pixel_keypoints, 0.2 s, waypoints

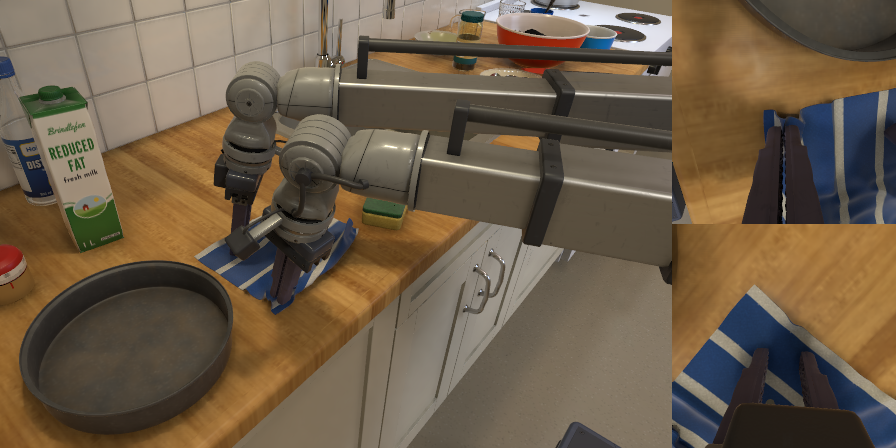R -146 25 758, -20 78 59, 7 -59 81, 26. L -73 90 665, -23 67 71, -73 -60 33, 2. Camera 1398, 3 -80 -59

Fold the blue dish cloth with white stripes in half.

R410423501399537500406509501 L463514495443596495452609497
